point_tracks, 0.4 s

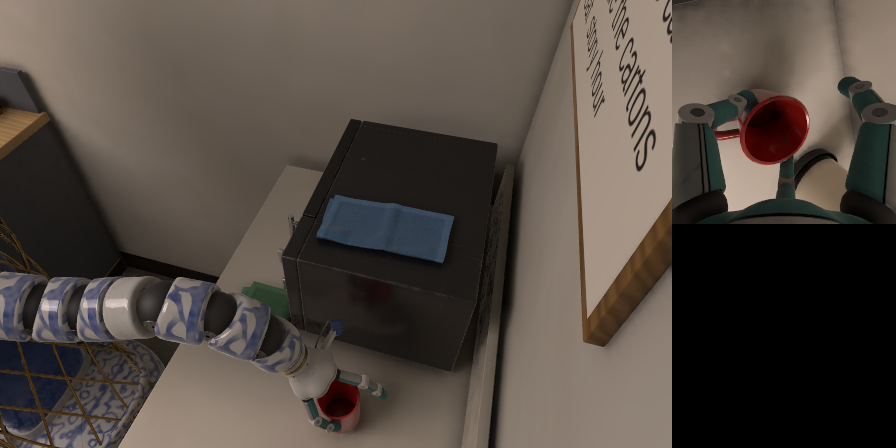R 19 322 875, 56 61 55, 29 48 -83, 95, tips 0 -45 146, 63 36 147, -39 29 150. Camera 946, -1 -68 -73
0: (306.8, 368.5, 0.809)
1: (336.4, 374.0, 0.923)
2: (355.5, 423.0, 0.828)
3: (0.000, -0.045, 0.146)
4: (0.063, 0.036, 0.147)
5: (-0.039, 0.029, 0.150)

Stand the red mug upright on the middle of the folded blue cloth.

0: (305.7, 340.9, 0.753)
1: (338.5, 353.4, 0.861)
2: (356.2, 396.2, 0.779)
3: (0.000, -0.021, 0.140)
5: (-0.021, 0.003, 0.144)
